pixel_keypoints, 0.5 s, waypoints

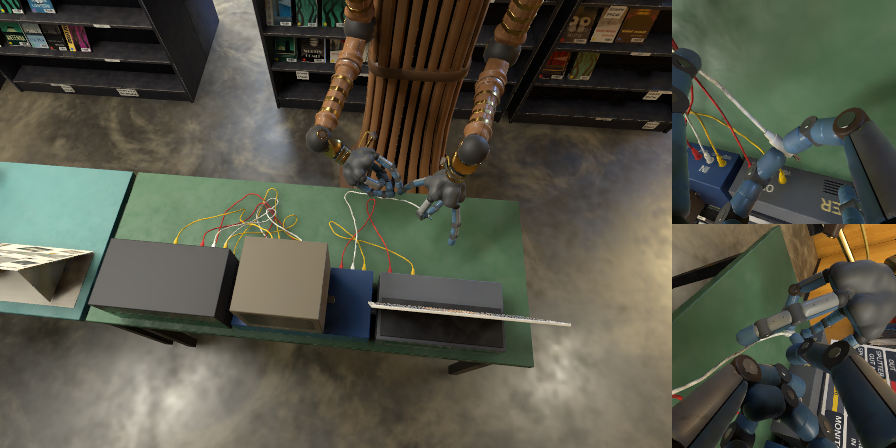R 184 -113 1284, 84 52 18, -19 58 -79, 0, tips 0 16 155, 17 0 179, 0 -24 111, -17 0 179. L 289 -27 1297, -29 62 73, 73 -36 59, 5, tips 0 12 162, 116 0 177, 0 -12 161, -115 0 177. Base. Camera 2061, -3 -41 -91

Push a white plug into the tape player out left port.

R536425506567453506566458506t500503495i500500500m500499502r500500500 L611445509588483495585483499t500495496i500500500m500509493r500500500 B500500500
